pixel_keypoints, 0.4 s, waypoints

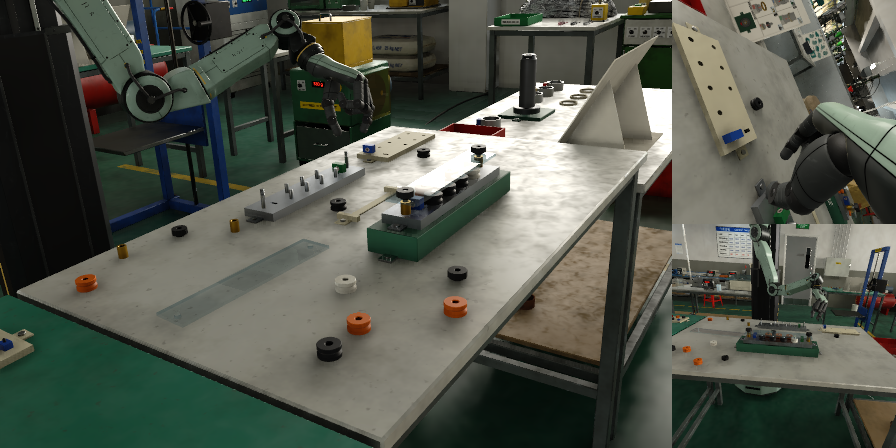R 32 -213 1471, 9 100 -4, 97 -9 -22, 23, tips 19 27 149, 20 85 150, 8 52 90, -14 49 80. Base. Camera 435, -6 -93 -37

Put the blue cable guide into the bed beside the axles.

R529267512517348523530348516t500500500i500500500m500500500r500500499 B500500500
